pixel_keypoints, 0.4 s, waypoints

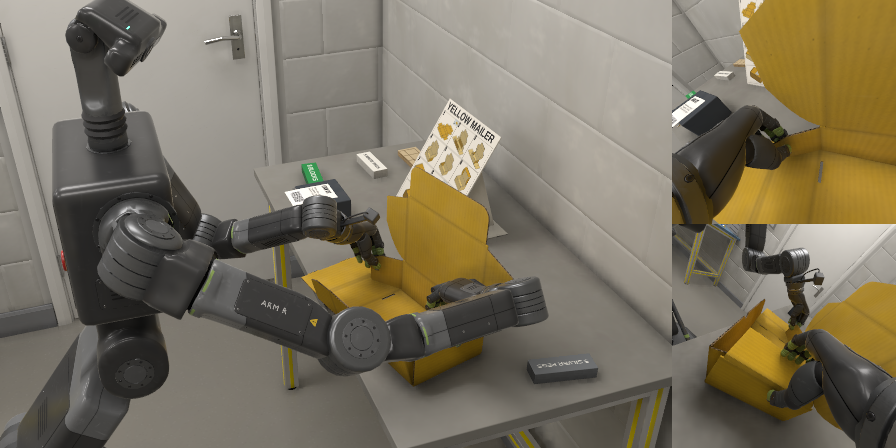R 203 188 1451, -16 66 73, -53 -68 50, 59, tips 15 9 125, 21 83 125, 4 85 125, -12 84 122, -27 86 109. L 90 88 1698, 37 83 42, -35 55 -76, 0, tips 15 -46 122, 20 -56 124, 5 -60 124, -13 -55 122, -28 -57 110. Base. Camera 1802, -3 -86 -51

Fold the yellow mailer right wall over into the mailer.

R625592502615667506598635498t501513499i500493500m500495500r500493500l500493500 L520492500539563500541555500t507475486i500520490m501508497r500500500l500500500 B500500500
